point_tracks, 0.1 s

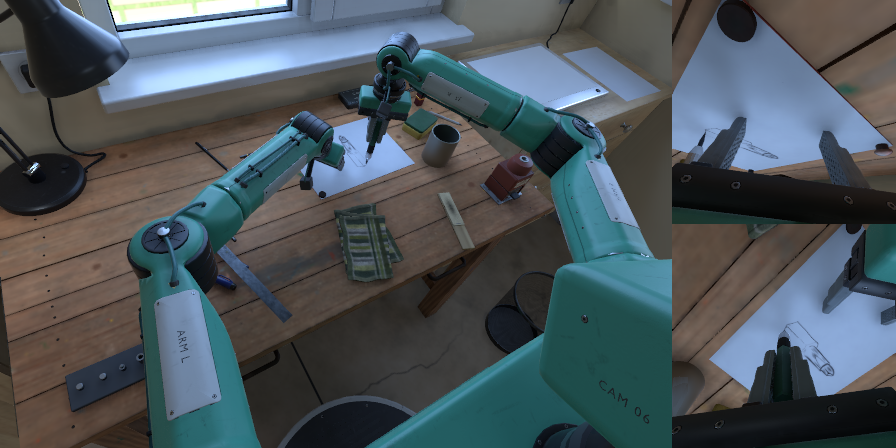R 93 -212 918, -14 58 80, -99 -11 -10, 14. L -29 -164 964, 10 8 99, -91 -39 12, 79. Base. Camera 699, 14 -58 -80
0: (385.8, 93.2, 0.823)
1: (380.2, 136.6, 0.920)
2: (366.4, 134.7, 0.917)
10: (316.5, 145.4, 0.845)
11: (305.9, 151.4, 0.970)
12: (341.4, 165.9, 0.958)
base: (0.000, 0.000, 0.000)

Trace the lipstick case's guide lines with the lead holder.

0: (385.8, 93.2, 0.825)
1: (377.6, 136.0, 0.922)
2: (369.6, 134.9, 0.920)
10: (316.0, 146.7, 0.849)
11: (305.3, 152.9, 0.974)
12: (340.7, 167.3, 0.962)
